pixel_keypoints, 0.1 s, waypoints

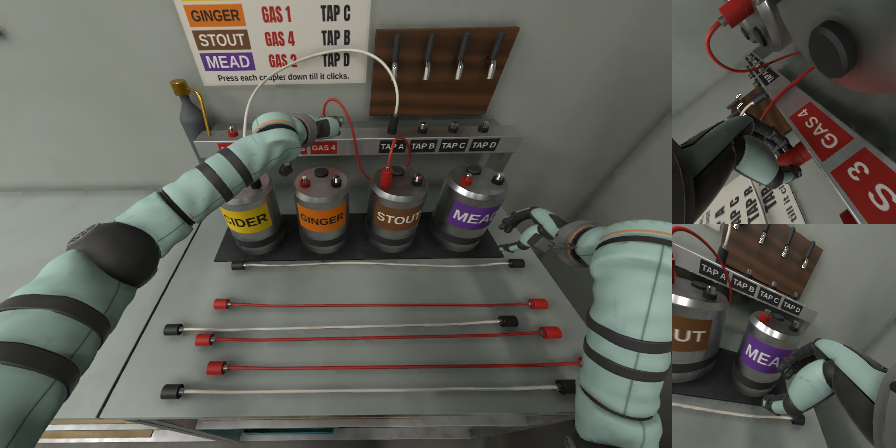R 325 25 476, -25 38 89, 39 -80 46, 34, tips 13 16 105, 17 63 106, 3 63 105. L -29 -242 598, -12 -54 84, -99 11 -8, 16, tips 12 -24 104, 18 -51 105, 4 -53 105. Base. Head 0 32. Camera 531, -1 -70 -71

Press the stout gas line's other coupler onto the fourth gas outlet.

R736477499666535499668501499t500498500i500500500m500500500 L492365498483350500491349499t505473489i498517492m500509496 B500500500 E500501
